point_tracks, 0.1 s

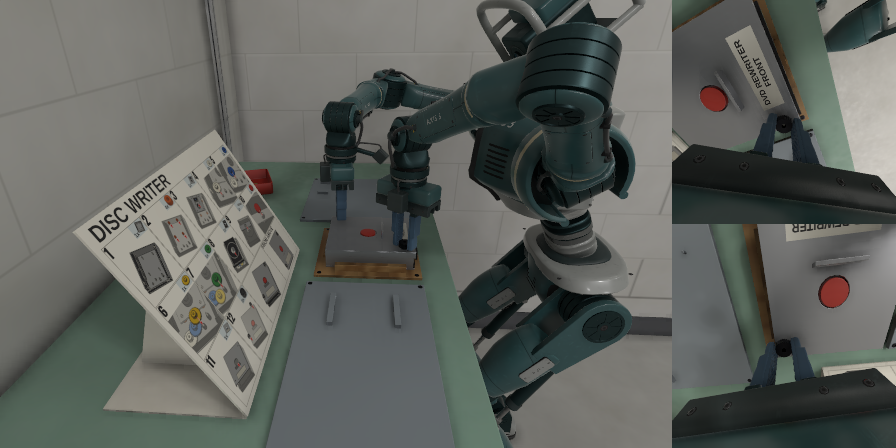R 12 -27 928, 1 90 44, 5 44 -90, 21. L 133 32 804, 2 90 45, 76 28 -59, 21. Base. Camera 448, -1 -89 -45
0: (340.1, 159.0, 0.875)
1: (339.7, 207.2, 0.946)
2: (340.7, 214.8, 0.910)
10: (407.7, 181.4, 0.750)
11: (413.3, 243.1, 0.791)
12: (394.9, 236.6, 0.816)
base: (0.000, 0.000, 0.000)

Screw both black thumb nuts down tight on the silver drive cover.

0: (340.3, 159.1, 0.874)
1: (343.4, 208.0, 0.942)
2: (337.1, 213.9, 0.914)
10: (407.8, 181.9, 0.751)
11: (408.6, 244.2, 0.790)
12: (399.4, 236.3, 0.819)
